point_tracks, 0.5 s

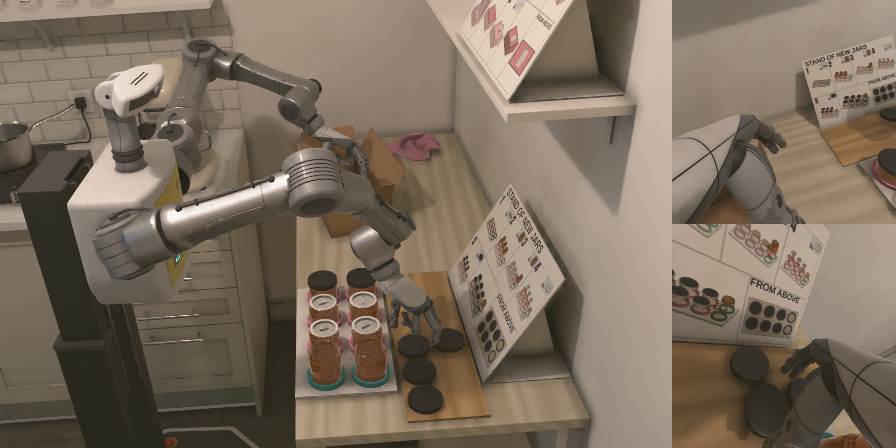R 178 241 1634, 5 87 50, 76 29 -58, 86, tips 10 0 133, 26 102 136, 7 102 135, -11 43 71. L 20 -127 1954, 9 98 17, -99 11 -8, 94, tips 10 4 133, 26 -106 135, 7 -106 135, -11 -44 71. Base. Camera 1101, -5 -86 -50
0: (413.6, 285.9, 1.574)
1: (394.5, 320.8, 1.664)
2: (433.1, 338.3, 1.603)
3: (0.010, 0.000, 0.133)
4: (0.026, 0.102, 0.136)
5: (0.007, 0.102, 0.135)
6: (-0.011, 0.043, 0.071)
10: (338.1, 132.0, 1.933)
11: (321.5, 178.4, 1.949)
12: (362.9, 174.1, 1.958)
13: (0.010, 0.004, 0.133)
14: (0.026, -0.106, 0.135)
15: (0.007, -0.106, 0.135)
16: (-0.011, -0.044, 0.071)
base: (0.000, 0.000, 0.000)

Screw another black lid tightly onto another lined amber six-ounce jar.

0: (413.8, 293.2, 1.584)
1: (394.9, 327.5, 1.675)
2: (433.1, 345.0, 1.613)
3: (0.010, -0.001, 0.134)
10: (338.3, 132.0, 1.933)
11: (321.6, 178.5, 1.949)
12: (363.1, 174.1, 1.958)
13: (0.009, 0.004, 0.133)
